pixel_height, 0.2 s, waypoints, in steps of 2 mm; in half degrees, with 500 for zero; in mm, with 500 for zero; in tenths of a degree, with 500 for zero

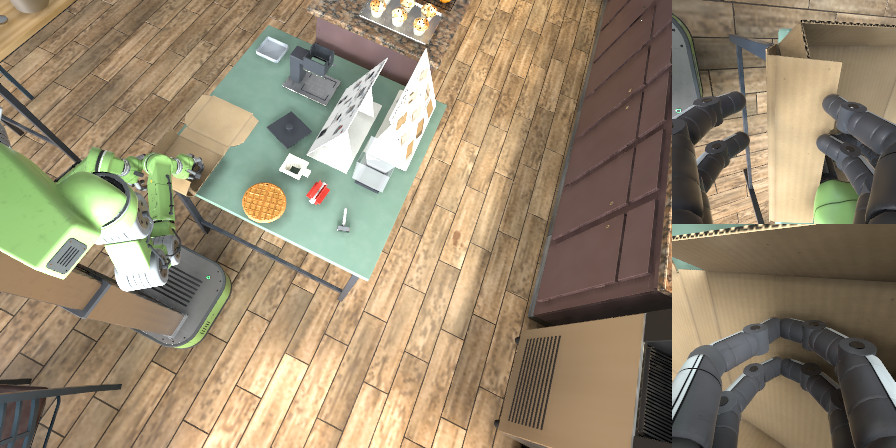R -435 1289 747, 23 84 49, -36 54 -76, 0, tips 18 -6 146, 18 2 144, -18 2 144, -18 -7 146. L -586 1233 671, 17 92 36, 39 -40 83, 58, tips 18 37 146, 18 -37 147, -18 -37 146, -18 36 146. Base. Camera 2064, 10 92 37, 99 -11 0

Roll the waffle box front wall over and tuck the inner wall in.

R197169379501500499501t500525485i500469478m500468477r500537475 L150174411497500502502t500501501i500500500m500500500r500504502 B500500500
